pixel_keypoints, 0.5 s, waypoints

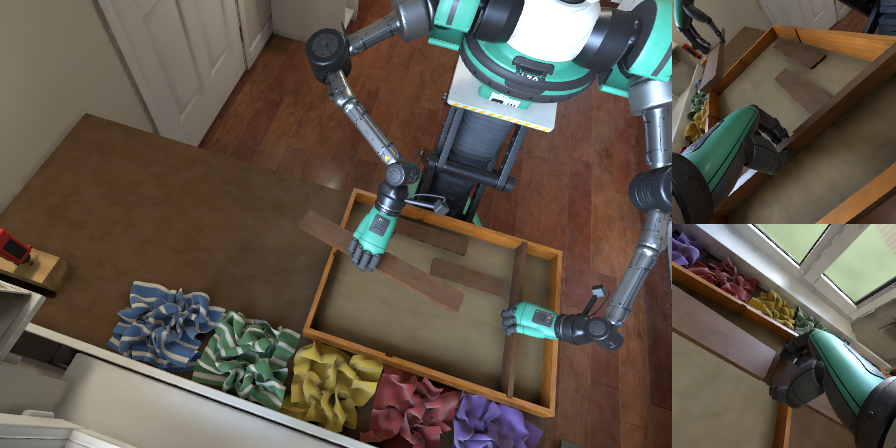R 90 76 962, -7 48 88, -46 77 -45, 44, tips 15 16 124, 21 75 125, 4 75 125, -13 75 122, -28 71 109. L 453 244 1033, -6 41 91, 87 47 -15, 6, tips 15 -35 124, 20 -57 125, 4 -55 124, -13 -51 121, -27 -53 109. Base. Camera 1764, 7 -47 -88

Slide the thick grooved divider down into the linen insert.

R545513499541534496532560503t500533491i500483496m500488497r501495499l500500500 L700627503679645504673639503t500472488i500518492m500507497r501503499l500500500 B500500500
